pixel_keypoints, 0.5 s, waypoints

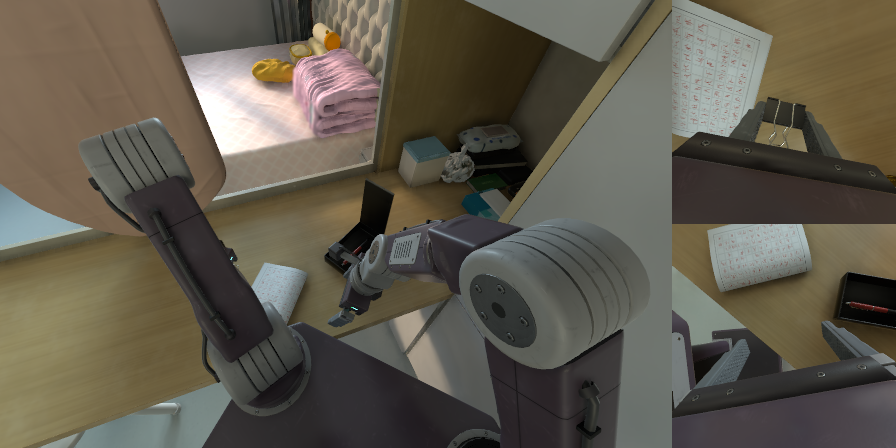R 14 178 677, -30 47 83, 31 -78 55, 110. L -304 155 773, -1 62 79, -98 -17 12, 55. Camera 763, 0 -62 -78

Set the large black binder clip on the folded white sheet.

R523587501 L421560502419591501443598501
